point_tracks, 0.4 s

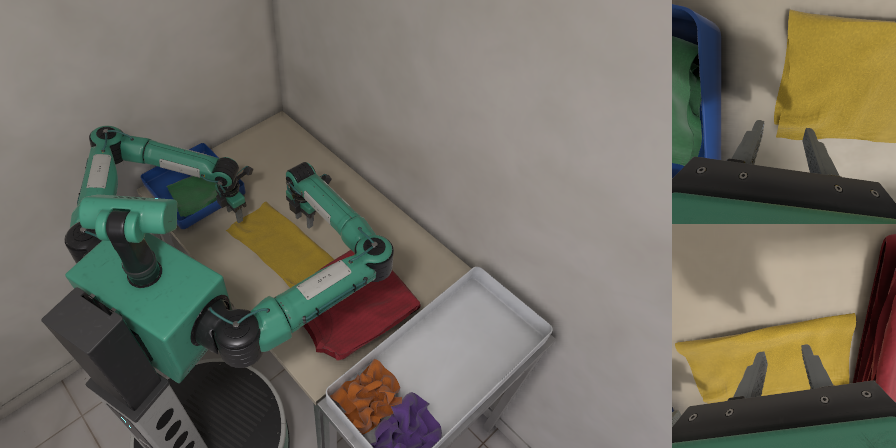R -104 -15 1824, 0 61 79, 70 56 -43, 45. L -348 -35 1902, 0 61 79, 64 61 -47, 51. Base. Camera 1543, 0 -61 -79
0: (301.5, 194.8, 1.729)
1: (296.7, 213.1, 1.838)
2: (310.0, 224.1, 1.810)
10: (228.5, 189.6, 1.807)
11: (239.5, 218.9, 1.885)
12: (228.1, 206.6, 1.919)
base: (0.000, 0.000, 0.000)

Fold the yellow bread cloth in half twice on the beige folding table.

0: (301.5, 194.9, 1.729)
1: (296.7, 213.2, 1.838)
2: (310.0, 224.1, 1.810)
10: (228.5, 189.6, 1.807)
11: (239.0, 218.4, 1.887)
12: (228.6, 207.1, 1.917)
